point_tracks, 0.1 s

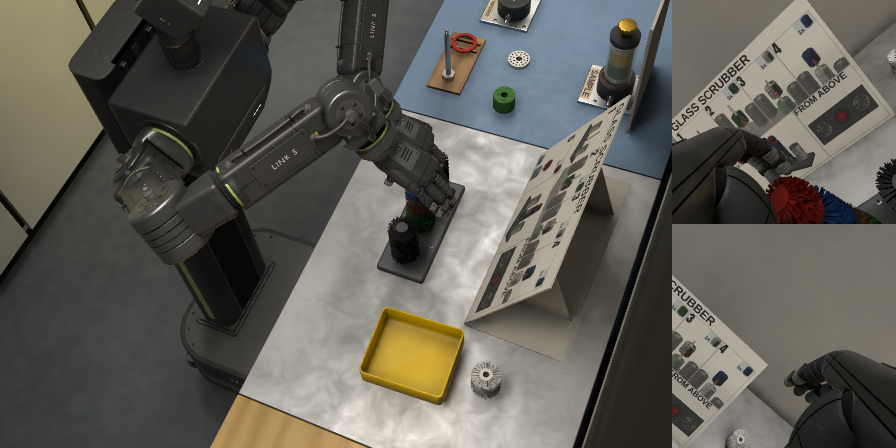R 126 -51 1340, 13 52 84, 90 30 -32, 81, tips 13 -10 103, 18 89 104, 3 90 105, -11 90 102, -24 88 86. L 146 -105 1621, 13 51 85, -94 -21 27, 51, tips 13 -7 105, 20 -71 106, 5 -71 105, -8 -34 55, -18 -32 50. Base. Camera 1555, -13 -52 -84
0: (414.0, 141.8, 1.239)
1: (387.8, 179.9, 1.356)
2: (449.8, 199.0, 1.324)
3: (0.013, -0.010, 0.103)
4: (0.018, 0.089, 0.104)
5: (0.003, 0.090, 0.105)
6: (-0.011, 0.090, 0.102)
7: (-0.024, 0.088, 0.086)
10: (411.0, 125.6, 1.519)
11: (396.2, 161.7, 1.631)
12: (433.8, 169.4, 1.611)
13: (0.013, -0.007, 0.105)
14: (0.020, -0.071, 0.106)
15: (0.005, -0.071, 0.105)
16: (-0.008, -0.034, 0.055)
17: (-0.018, -0.032, 0.050)
base: (0.000, 0.000, 0.000)

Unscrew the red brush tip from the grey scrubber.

0: (414.1, 141.8, 1.239)
1: (387.9, 179.9, 1.356)
2: (449.8, 199.0, 1.324)
10: (410.2, 125.3, 1.521)
11: (401.3, 154.3, 1.639)
12: (427.9, 177.1, 1.605)
14: (0.020, -0.072, 0.106)
15: (0.005, -0.072, 0.105)
16: (-0.008, -0.034, 0.056)
17: (-0.018, -0.032, 0.049)
